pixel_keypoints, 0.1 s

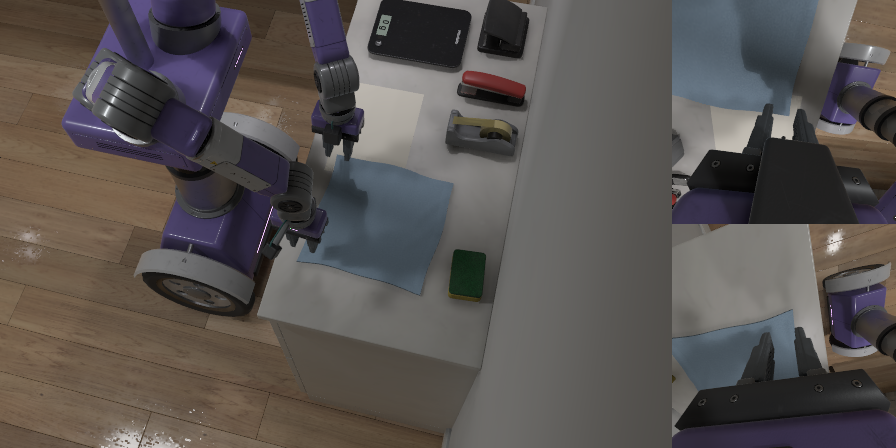R -62 34 1450, 5 43 90, -94 -29 19, 30. L 6 -152 1533, 2 51 86, -96 -24 17, 30. Camera 2199, -6 -43 -90

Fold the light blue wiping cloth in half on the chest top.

R462484502479530502456519502 L501335502491385502513394502
